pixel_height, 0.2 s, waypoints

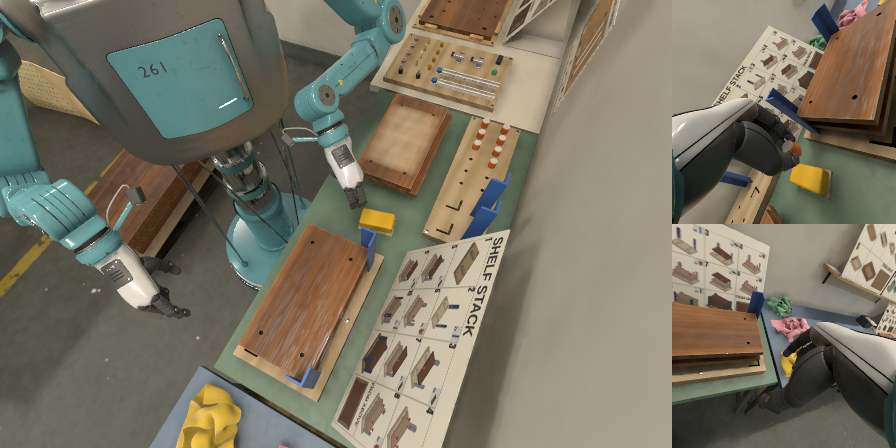R -322 586 169, 22 97 11, 40 1 -92, 47, tips 16 4 125, 16 89 125, 6 44 74. L -4 658 393, 16 98 -11, -46 17 87, 13, tips 15 -30 124, 24 -59 126, 7 -57 125. Base. Camera 808, -6 89 45, 100 6 0

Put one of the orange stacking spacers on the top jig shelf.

R178290221500500500499t500500500i501500500m500500500 L338212152500514500487t501494499i499504499m500502499 B500500500
